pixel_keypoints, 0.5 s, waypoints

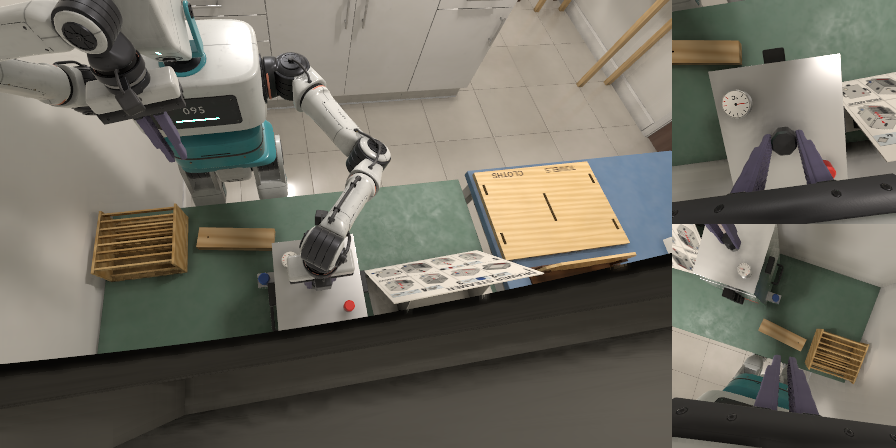R -320 -142 638, -2 45 89, -95 28 -16, 12. L -40 138 771, -7 38 92, 98 -12 12, 39. Base. Camera 1056, 8 -39 -92

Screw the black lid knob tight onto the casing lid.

R309322500 L484565500498580501466587498
